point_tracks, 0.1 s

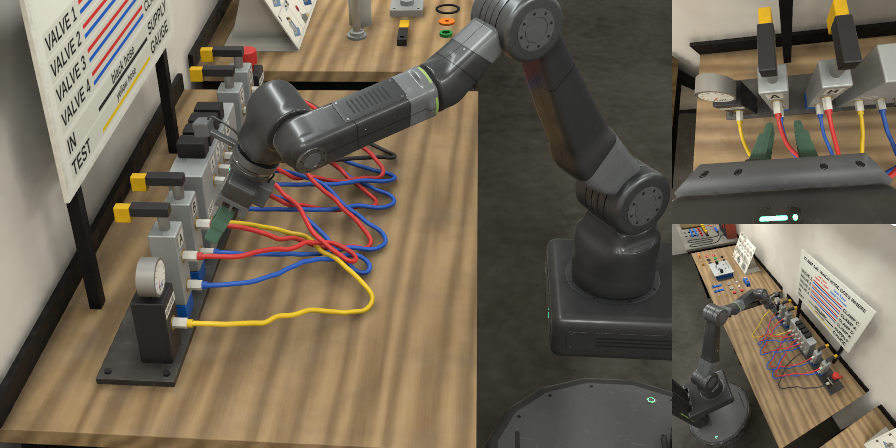R -181 6 1577, -45 72 53, 11 -54 83, 28. Base. Camera 1025, -5 -84 -54
0: (248.1, 167.8, 1.514)
1: (212.2, 235.5, 1.557)
2: (218.8, 218.1, 1.597)
base: (0.000, 0.000, 0.000)

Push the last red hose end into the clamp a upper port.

0: (276.3, 149.2, 1.523)
1: (239.2, 225.2, 1.551)
2: (250.0, 194.3, 1.624)
